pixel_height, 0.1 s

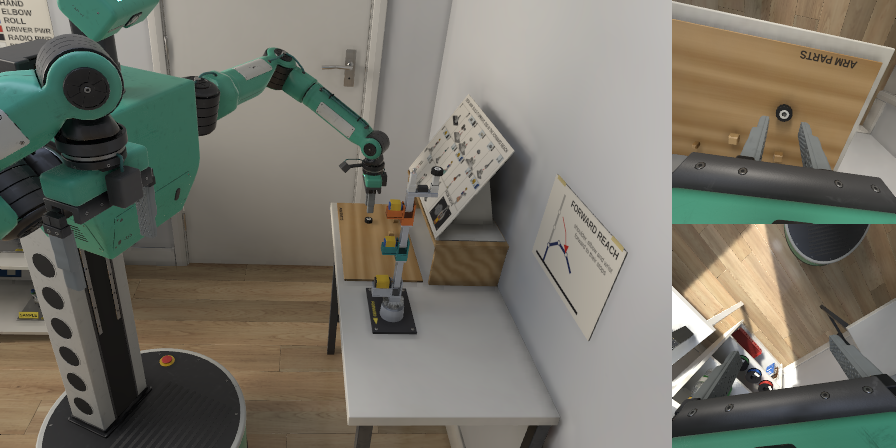R -241 379 517, 1 100 -1, 39 1 92, 110. L 160 833 1453, 2 100 0, -5 0 100, 37. Base. Camera 903, 3 53 85, 100 -6 0

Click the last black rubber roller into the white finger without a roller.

R113250525 L369206066 B500500500
